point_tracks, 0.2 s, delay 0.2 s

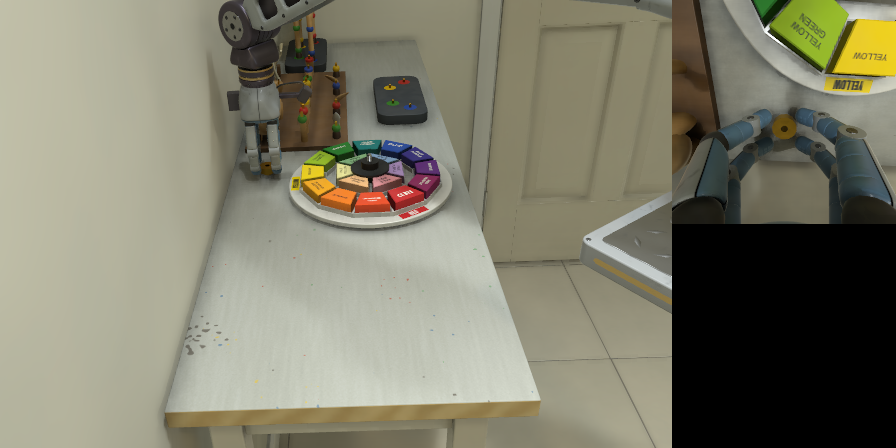R -126 -113 1169, 4 84 54, 8 53 -84, 26, tips 18 -21 147, 18 21 147, -18 21 146, -18 -21 146. Base. Camera 550, -5 -84 -54
0: (258.2, 97.2, 1.105)
1: (265.4, 154.6, 1.189)
2: (265.2, 166.0, 1.150)
3: (0.018, -0.021, 0.147)
4: (0.018, 0.021, 0.147)
5: (-0.018, 0.021, 0.146)
6: (-0.018, -0.021, 0.146)
base: (0.000, 0.000, 0.000)

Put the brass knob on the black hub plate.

0: (258.8, 100.8, 1.108)
1: (266.0, 157.7, 1.192)
2: (265.8, 169.2, 1.153)
4: (0.018, 0.022, 0.146)
